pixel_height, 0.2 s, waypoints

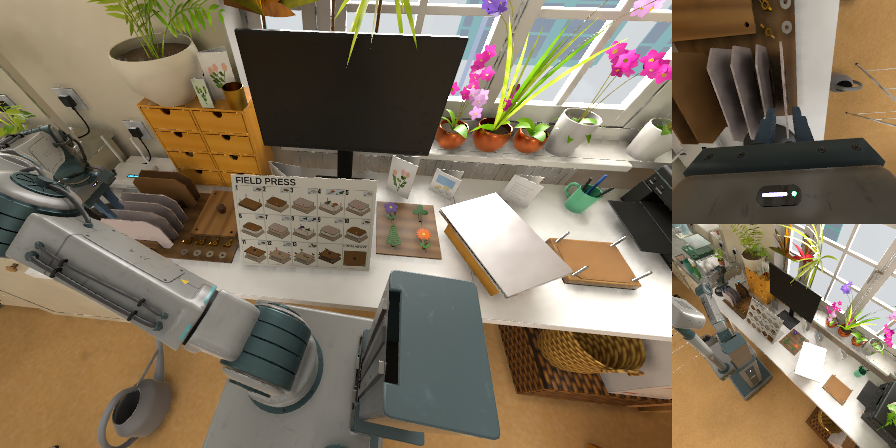R -638 574 488, 0 100 0, -9 0 -100, 24. Base. Head -80 53. Camera 774, 0 79 61, 100 0 0

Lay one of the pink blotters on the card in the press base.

R121216166 B500500499 E501500
